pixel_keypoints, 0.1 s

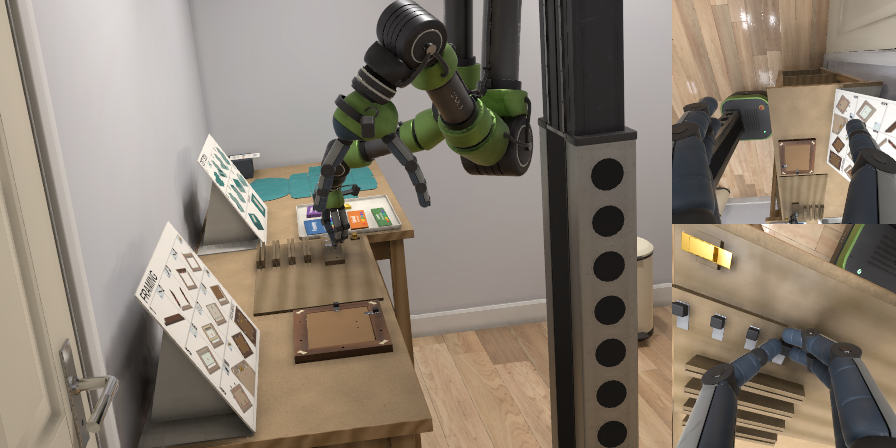R 0 38 2220, 13 95 29, 50 19 -85, 3, tips 0 -11 145, 12 7 145, -12 12 146. L 51 -36 1214, 9 96 26, -99 6 10, 126, tips 0 75 145, 12 -74 147, -12 -74 147. Base. Camera 1502, -11 -95 -28

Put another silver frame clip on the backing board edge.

R493450499497516498500517501t500503499i500500500m500495498 L528335500 B500500500
